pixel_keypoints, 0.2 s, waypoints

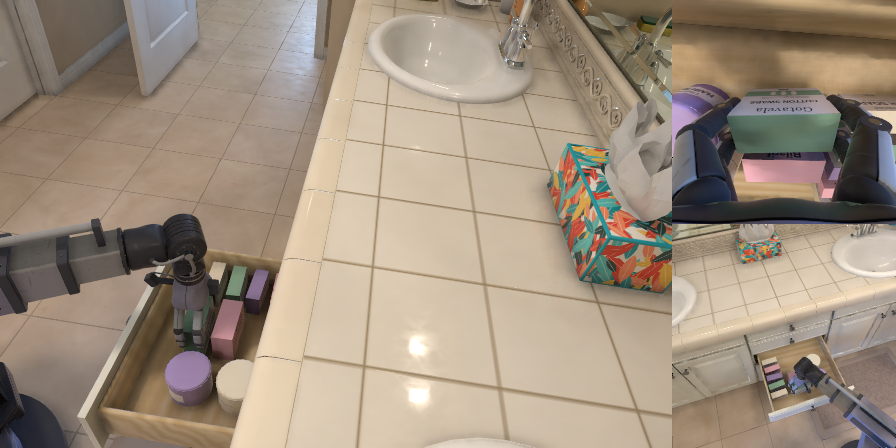R -297 207 1022, -10 73 67, 3 -68 74, 92, tips 18 -54 147, 18 54 147, -18 54 147, -18 -54 147. Camera 930, 10 -73 -67

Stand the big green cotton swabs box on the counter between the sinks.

R355576481355661488366605478t500514500i500476500m500478500r500522500
